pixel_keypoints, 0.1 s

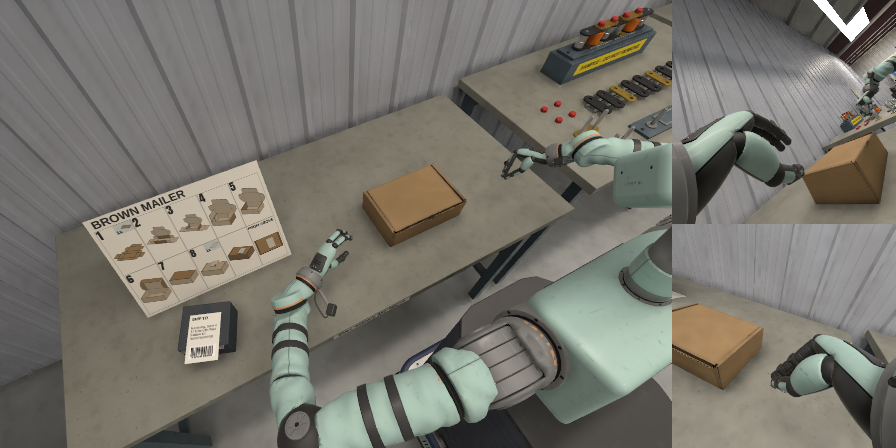R 499 -144 998, -48 67 57, -45 -74 49, 0, tips 12 35 104, 17 42 105, 3 40 105. L 26 55 848, 60 -23 77, -12 92 37, 31, tips 13 -18 104, 18 -61 105, 4 -61 105. Base. Camera 896, -2 -56 -83

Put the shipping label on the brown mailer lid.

R702377501t505532480i497477486m501490493 L480553500509546501512515498t500500500i500500500m500500500 B500505504
